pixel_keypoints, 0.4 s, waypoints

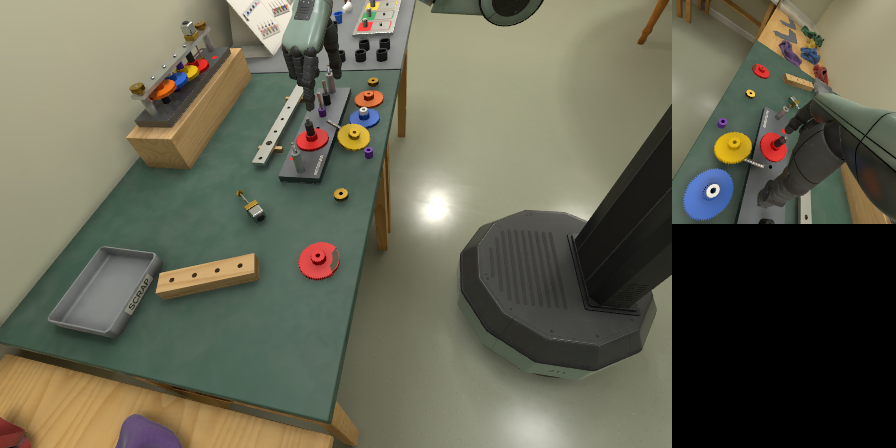R -28 -286 703, 15 61 78, -47 74 -48, 69, tips 20 -6 149, 20 112 151, 7 52 90, -14 48 79. Base. Camera 1310, -15 -61 -78

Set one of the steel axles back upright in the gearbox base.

R476216518495290508480316523t500517500i500487499m501500500r500500500 B500500500
